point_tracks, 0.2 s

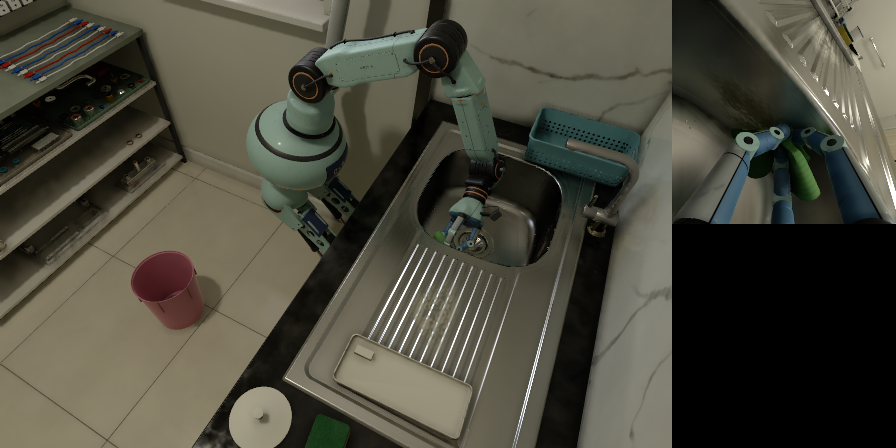R 301 73 1145, -42 89 -17, -90 -43 0, 5, tips 0 -1 146, 1 16 145, -15 5 140. Base. Camera 1714, -1 -64 -77
0: (468.1, 210.2, 1.165)
1: (455.3, 253.2, 1.145)
2: (446.5, 249.0, 1.145)
3: (0.000, -0.001, 0.146)
4: (0.001, 0.016, 0.145)
5: (-0.015, 0.005, 0.140)
base: (0.000, 0.000, 0.000)

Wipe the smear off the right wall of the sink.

0: (474.0, 213.9, 1.157)
1: (462.8, 258.0, 1.136)
2: (450.8, 252.3, 1.136)
3: (0.000, 0.023, 0.130)
4: (-0.019, -0.011, 0.123)
5: (0.000, 0.000, 0.132)
